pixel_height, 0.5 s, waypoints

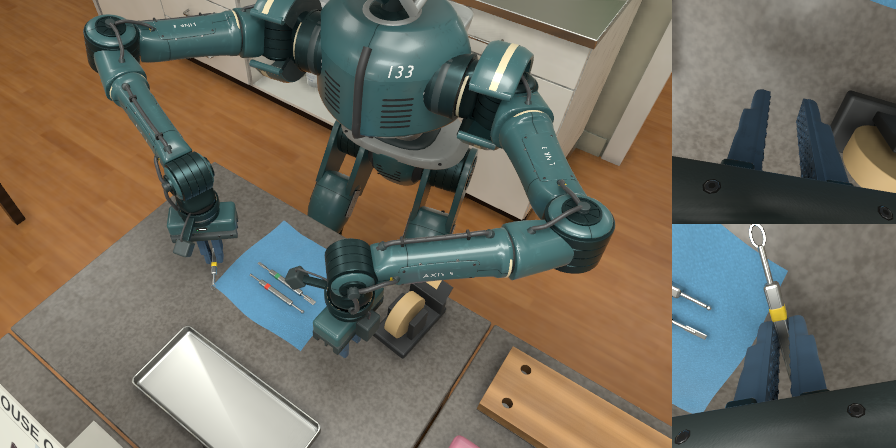R -234 824 587, 0 100 -1, -100 0 -10, 9. L 10 796 397, 0 100 0, 62 0 78, 22. Base. Camera 877, -1 78 62, 100 1 0

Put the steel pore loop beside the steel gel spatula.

R275259052500429501491 L347341081 B500500500
